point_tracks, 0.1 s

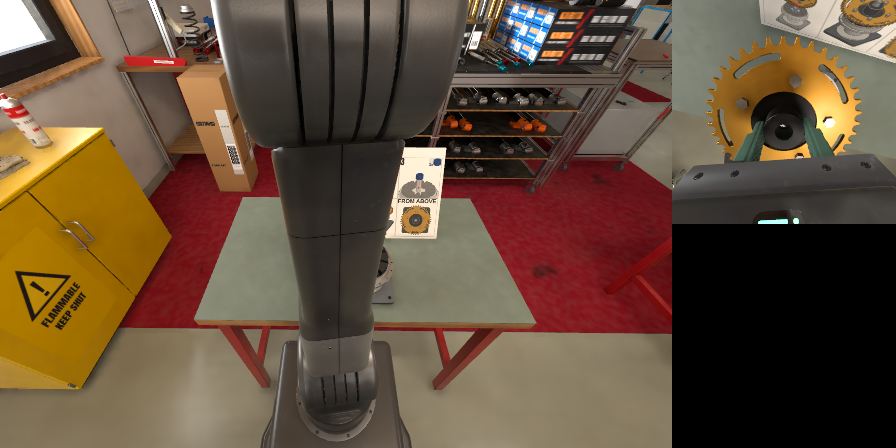R 22 -6 657, -1 71 70, 95 -22 23, 50. Base. Head 0 45. Camera 693, 0 -71 -71
0: (345.9, 180.2, 0.573)
1: (330.5, 223.4, 0.649)
2: (357.2, 217.4, 0.665)
base: (0.000, 0.000, 0.000)
head: (0.002, 0.786)

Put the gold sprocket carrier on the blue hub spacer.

0: (360.5, 180.8, 0.568)
1: (346.0, 223.6, 0.647)
2: (368.2, 218.3, 0.660)
